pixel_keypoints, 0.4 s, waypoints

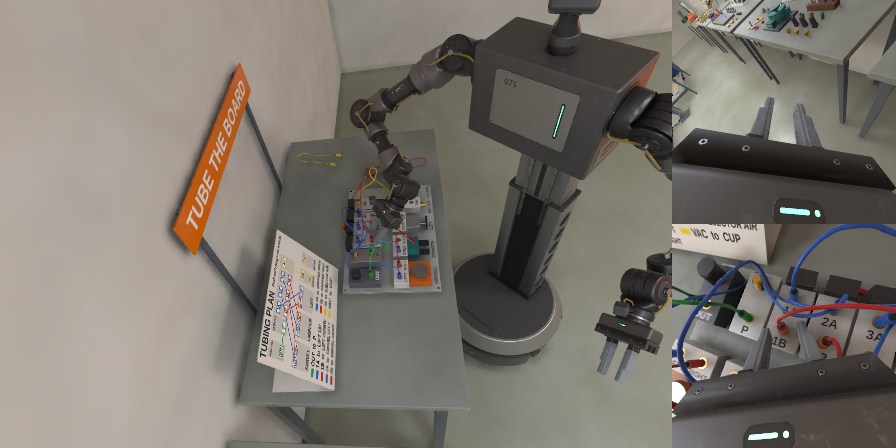R 136 39 1436, -44 76 49, -43 -65 62, 35. L 611 330 892, -40 91 -5, -36 -10 93, 28. Base. Camera 2083, -18 -61 -77

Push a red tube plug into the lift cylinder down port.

R557428462549481449538471452 L792645500 B500500500
